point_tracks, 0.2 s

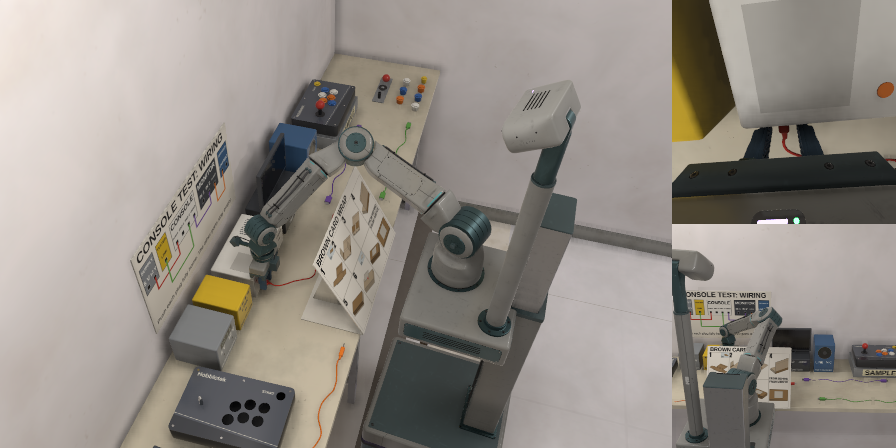R -212 172 1847, -2 69 72, 28 -69 67, 30. Base. Camera 1505, 1 -69 -72
0: (262.1, 254.0, 1.760)
1: (261.8, 286.3, 1.830)
2: (267.7, 273.9, 1.864)
base: (0.000, 0.000, 0.000)

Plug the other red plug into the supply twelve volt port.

0: (261.7, 250.8, 1.749)
1: (261.3, 283.4, 1.819)
2: (267.3, 270.9, 1.853)
